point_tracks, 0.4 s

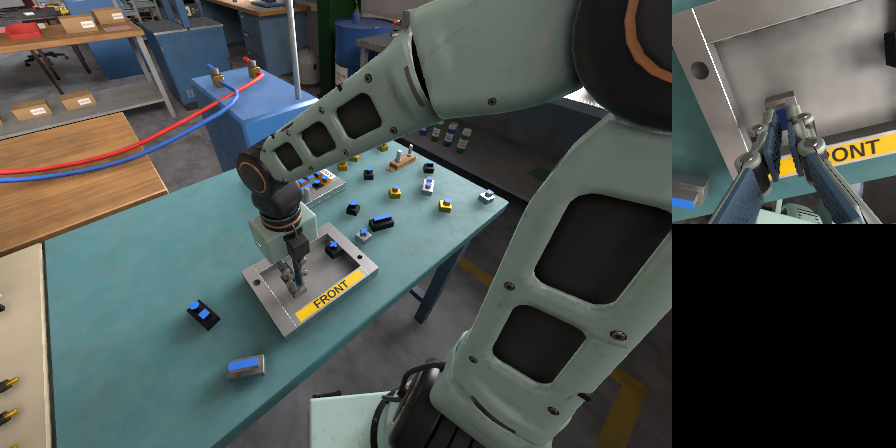R -85 116 559, 1 69 72, 78 -46 43, 8. Base. Camera 543, 0 -69 -72
0: (286.4, 241.3, 0.473)
1: (288.7, 282.0, 0.553)
2: (300.0, 274.6, 0.565)
base: (0.000, 0.000, 0.000)

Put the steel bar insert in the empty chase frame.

0: (286.5, 241.3, 0.474)
1: (283.1, 285.5, 0.548)
2: (305.5, 271.0, 0.572)
